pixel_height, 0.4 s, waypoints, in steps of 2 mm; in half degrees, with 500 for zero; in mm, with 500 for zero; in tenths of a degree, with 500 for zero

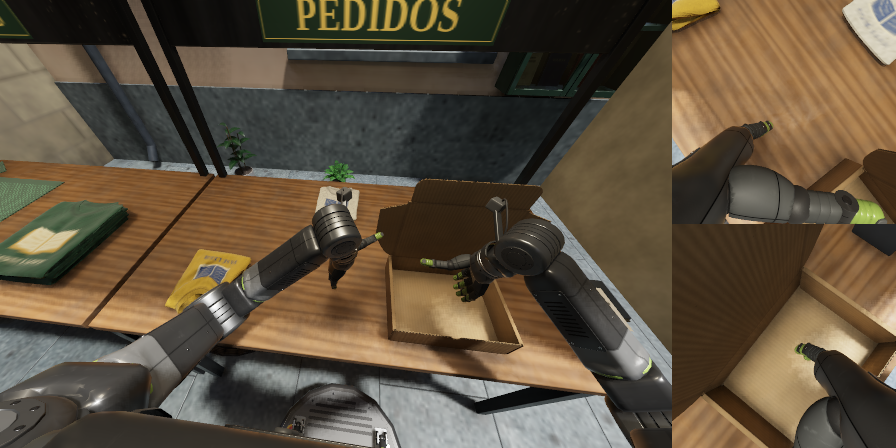R 245 479 296, -69 68 26, 72 69 11, 96, tips 15 -37 106, 25 135 106, 4 143 112, -16 136 106, -35 119 90. L 70 480 315, 72 68 10, 68 -68 -26, 96, tips 80 10 104, 25 -135 106, 4 -142 112, -16 -136 106, -35 -119 90. Base. Camera 1464, 0 72 70, 100 0 0

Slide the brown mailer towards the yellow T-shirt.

R435272492500500500500t500501501i500499500m500499500r500500500l500500500 L363266492500501500499t500500500i500499499m500501501r500500500l500500500 B507415499
